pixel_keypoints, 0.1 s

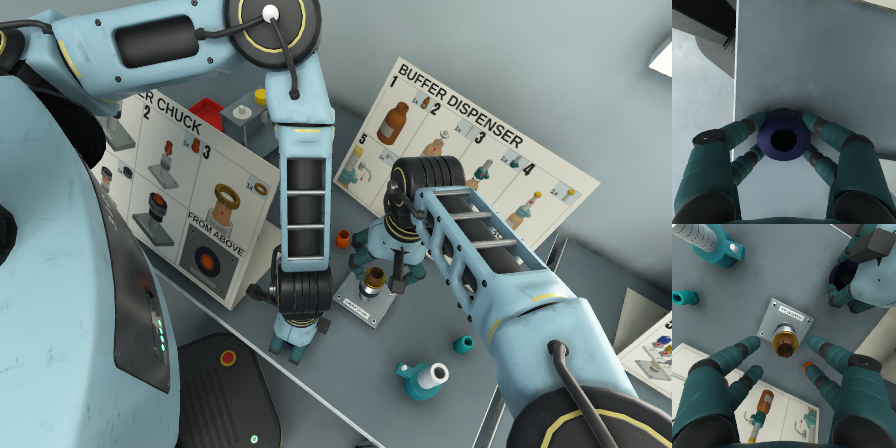R 76 72 613, -12 53 84, -98 -19 -3, 48, tips 19 -32 131, 19 32 131, -19 32 131, -19 -32 131. L -69 196 671, -12 52 85, 40 -75 52, 33, tips 19 25 130, 19 -25 130, -19 -25 130, -19 25 130. Base. Camera 695, 12 -52 -85

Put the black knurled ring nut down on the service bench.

R559524553558579546523568546t500501500i500500500m500500500r500500500 L464629500466648494456677506t499480493i502532486m502531486r502469486 B500500500
